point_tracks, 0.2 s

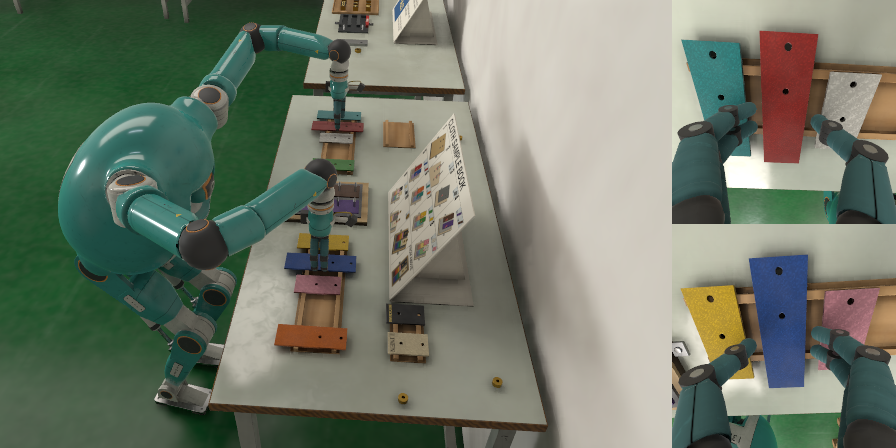R -35 75 1353, -1 77 64, -7 64 -77, 60, tips 0 -40 145, 12 38 146, -12 38 147. L 8 -347 1860, -1 77 64, -7 64 -77, 60, tips 0 39 146, 12 -38 147, -12 -38 147. Base. Camera 1813, 1 -77 -64
0: (319.8, 215.5, 1.276)
1: (321.7, 243.0, 1.384)
2: (318.8, 265.7, 1.322)
3: (0.000, -0.040, 0.145)
4: (0.012, 0.038, 0.146)
5: (-0.012, 0.038, 0.147)
10: (337.8, 85.1, 1.783)
11: (336.6, 124.6, 1.829)
12: (338.1, 112.6, 1.890)
13: (0.000, 0.039, 0.146)
14: (0.012, -0.038, 0.147)
15: (-0.012, -0.038, 0.147)
base: (0.000, 0.000, 0.000)

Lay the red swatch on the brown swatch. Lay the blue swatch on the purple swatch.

0: (319.9, 216.9, 1.280)
1: (321.8, 244.3, 1.388)
2: (318.8, 266.8, 1.326)
10: (338.1, 86.5, 1.786)
11: (336.9, 125.9, 1.833)
12: (338.4, 114.0, 1.893)
14: (0.012, -0.038, 0.146)
